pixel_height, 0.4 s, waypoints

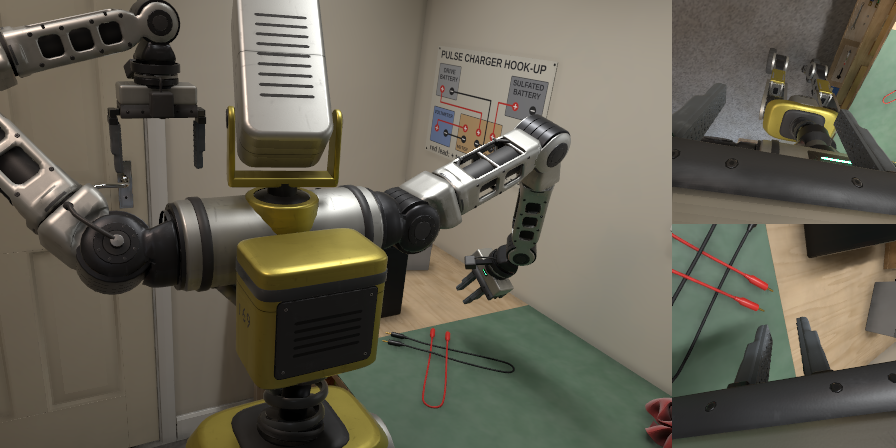R 361 611 1199, -36 81 47, -39 -59 71, 26. L -261 237 847, 0 100 0, 89 0 45, 110. Base. Camera 754, 3 35 93, 100 -7 0

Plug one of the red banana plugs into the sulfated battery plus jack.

R466300121507475457500 L159161517 B500500500
